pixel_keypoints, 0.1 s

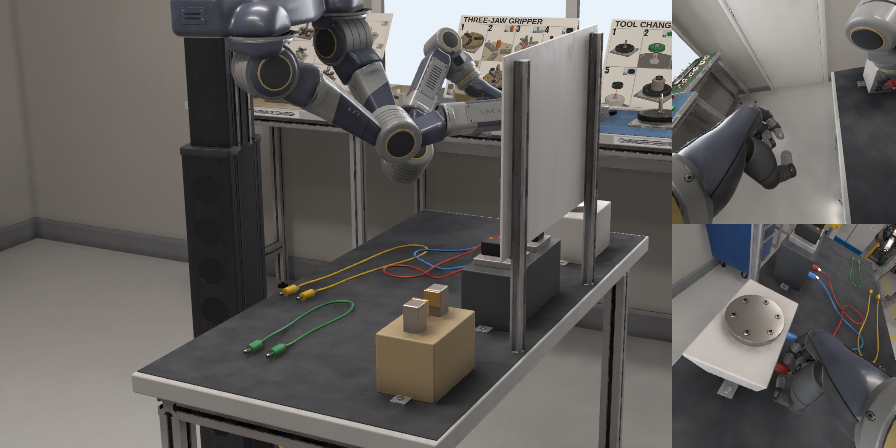R 417 6 2199, 31 92 25, -52 38 -76, 9, tips 17 30 106, 18 63 108, 7 45 63, -10 43 56, -22 41 51. L 352 -186 2453, 2 100 2, -100 2 4, 10, tips 17 -29 107, 18 -65 108, 6 -43 74, -10 -40 66, -21 -39 59. Base. Camera 1519, -3 -96 -28

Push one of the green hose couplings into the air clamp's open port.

R689398500709479500701488498t500499500i499503500m500500506r500499505l501498506 L657291500649373500666372500t500500500m500500500r500500499l500500499 B500500500
